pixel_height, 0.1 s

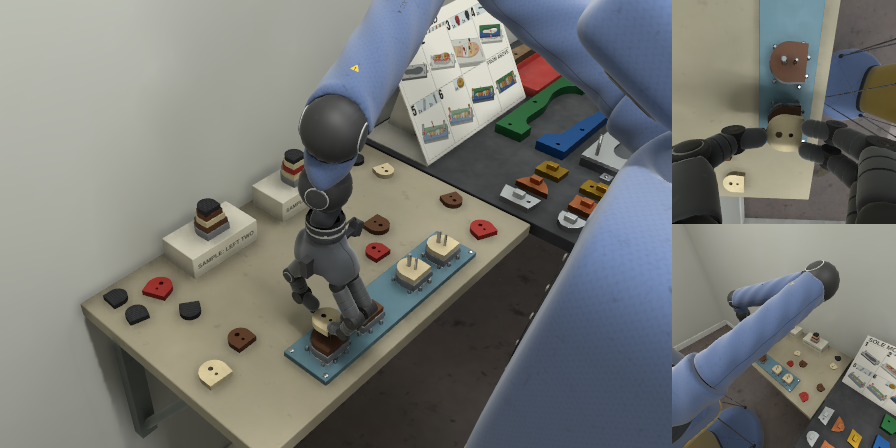R -6 885 855, 1 100 0, 74 -1 -67, 38, tips 0 -31 159, 15 29 160, -15 29 160. Base. Camera 967, 1 63 78, 100 -1 0

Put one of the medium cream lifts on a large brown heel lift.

R326317081500500500485t500508497i500494498m500494498 B500500500
